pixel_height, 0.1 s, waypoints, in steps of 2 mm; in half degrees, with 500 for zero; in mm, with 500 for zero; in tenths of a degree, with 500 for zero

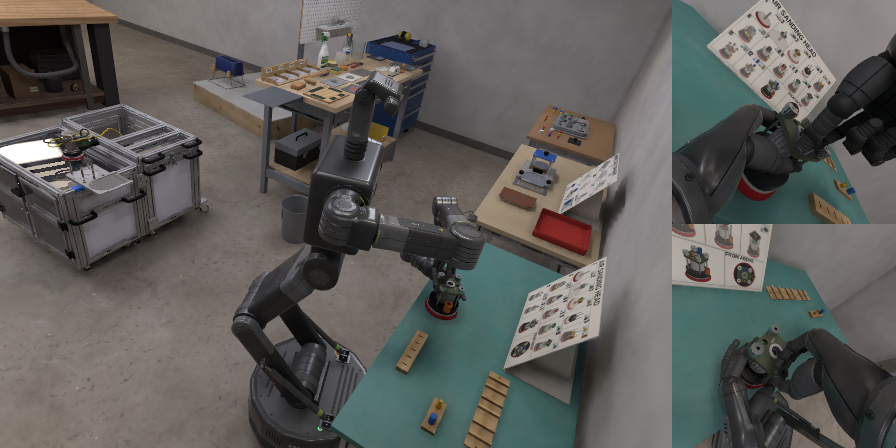R 489 892 1089, 1 100 0, 14 0 -99, 15, tips 7 30 125, 24 57 125, 7 63 126, -9 40 59, -22 40 54. L 508 943 1063, -5 8 -100, -100 0 5, 59, tips 18 -15 128, 26 -90 128, 3 -87 131, -13 -118 118, -31 -109 99. Base. Camera 1840, 8 56 82, 99 -14 0

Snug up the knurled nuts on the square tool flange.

R442272474500499500486t509523493i498492497m498485494r499501498l500501498 L445290448500500500484t501466495i499514501m501516498r500500500l500499499 B500500500
